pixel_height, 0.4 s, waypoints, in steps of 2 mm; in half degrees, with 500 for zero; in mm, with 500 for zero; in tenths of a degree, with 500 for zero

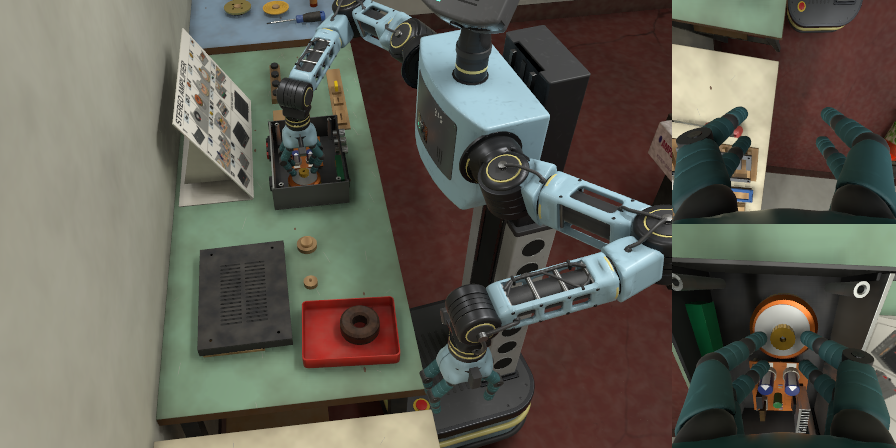R -130 1138 1278, 0 100 0, -99 0 -15, 34, tips 18 -25 131, 19 25 131, -19 25 131, -19 -25 131. L 167 1029 572, 0 100 0, 97 0 24, 76, tips 19 46 131, 19 -46 131, -19 -46 131, -19 46 132. Base. Camera 2030, -3 73 68, 100 4 0

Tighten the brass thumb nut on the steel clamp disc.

R296168446500368500501i500500500m500500500r500500500 L458390500500500500499t500499499i500500500m500500500r500500500 B500500500
